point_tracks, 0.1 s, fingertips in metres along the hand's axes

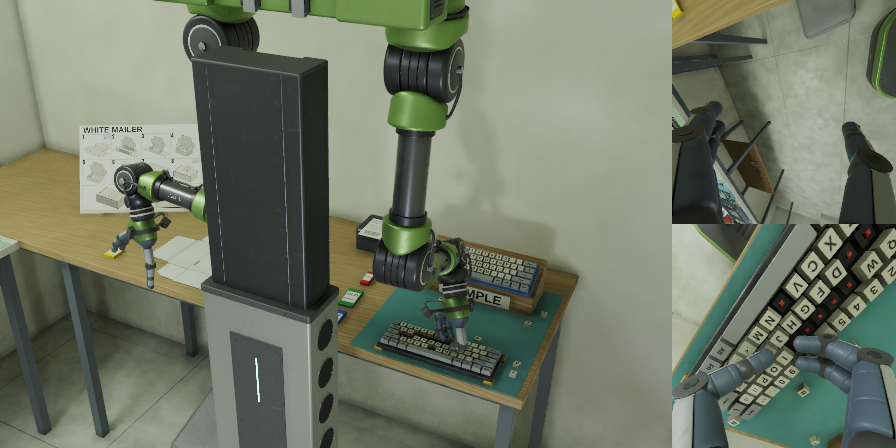R 282 297 1807, -3 84 54, -29 -53 80, 19, tips 0 -18 128, 12 18 131, -12 18 131. L -514 103 1865, -33 76 56, 67 60 -44, 126, tips 0 75 145, 12 -74 147, -12 -74 147. Base. Camera 1933, 0 -89 -47
0: (454.9, 305.5, 1.741)
1: (452.4, 348.5, 1.791)
2: (445.8, 338.1, 1.822)
3 thumb: (0.000, -0.018, 0.128)
4 index: (0.012, 0.018, 0.131)
5 middle: (-0.012, 0.018, 0.131)
10: (142.1, 227.6, 1.798)
11: (149.5, 281.7, 1.833)
12: (118.1, 245.7, 1.897)
13 thumb: (0.000, 0.075, 0.145)
14 index: (0.012, -0.074, 0.147)
15 middle: (-0.012, -0.074, 0.147)
base: (0.000, 0.000, 0.000)

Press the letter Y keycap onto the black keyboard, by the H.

0: (463.1, 300.5, 1.750)
1: (462.5, 345.1, 1.795)
2: (451.4, 332.3, 1.834)
3 thumb: (0.000, -0.027, 0.130)
4 index: (0.012, 0.024, 0.131)
5 middle: (-0.012, 0.023, 0.131)
10: (142.2, 227.5, 1.799)
11: (149.5, 281.6, 1.833)
12: (118.1, 245.6, 1.897)
